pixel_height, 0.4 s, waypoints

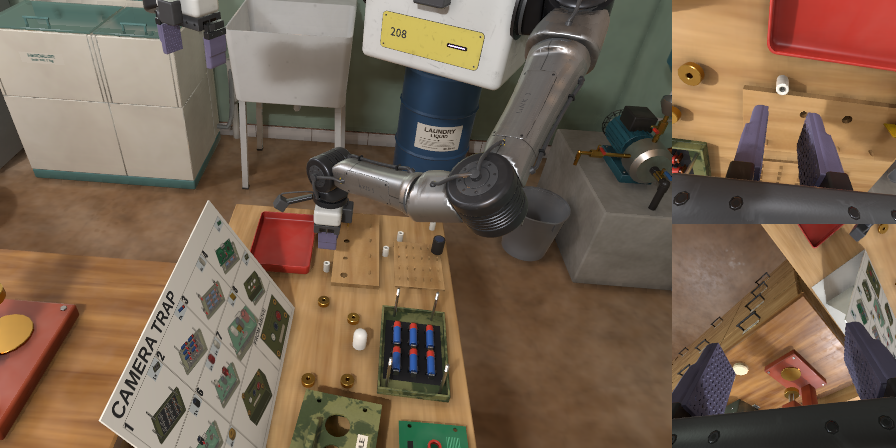R -233 330 873, 0 100 0, 84 0 -55, 94. L 14 707 827, 0 100 0, 11 0 99, 28. Base. Camera 803, 3 63 78, 100 -4 0

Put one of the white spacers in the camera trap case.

R193051472500500500500 L326260029500500500500 B500500500
